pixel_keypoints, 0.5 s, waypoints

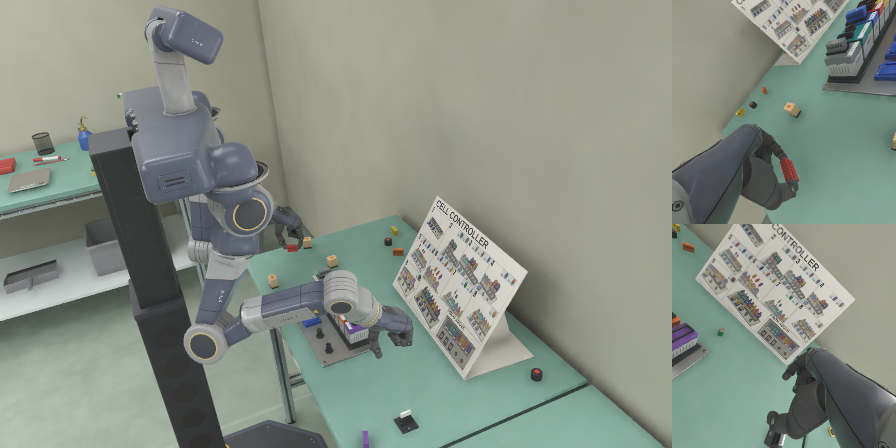R 122 271 1229, 10 87 49, 88 -30 36, 32, tips 15 14 124, 15 79 125, 6 44 74, -10 40 66, -21 39 59. L -143 70 1826, 10 87 49, -99 3 13, 16, tips 15 -25 124, 15 -68 125, 7 -44 64, -10 -41 57, -21 -40 52. Base. Camera 986, -9 -87 -49

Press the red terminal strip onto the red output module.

R551618499545689500563676498t500499500i500500500m500500500r500500499l500500500 L454463441456515442464513444t502479494i503520494m500499499r500499499l500499499
